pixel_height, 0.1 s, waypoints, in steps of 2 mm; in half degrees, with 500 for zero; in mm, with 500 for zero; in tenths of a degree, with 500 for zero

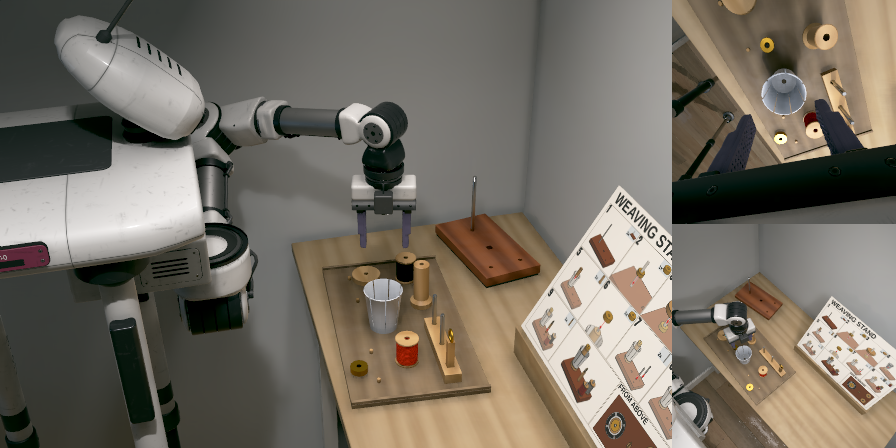R 56 825 1334, 0 100 0, 100 0 -6, 64. Base. Camera 1857, -2 51 86, 100 4 0

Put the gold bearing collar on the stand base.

R381238511500490500496 B500500500
